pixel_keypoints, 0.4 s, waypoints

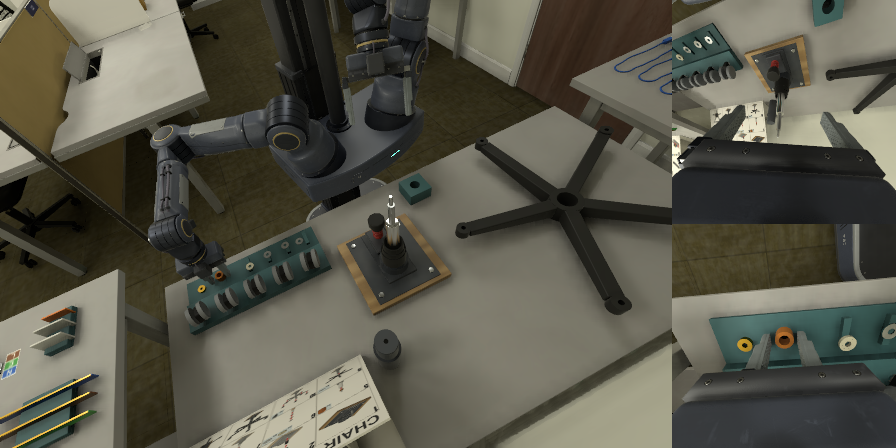R -332 148 868, 18 57 80, 90 -43 10, 37. L 95 -237 660, 17 91 38, 98 -13 -12, 110. Base. Camera 1426, -18 -57 -80

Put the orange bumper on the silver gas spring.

R360545501372583500394568501 L536242500572327501514343499 B500500500
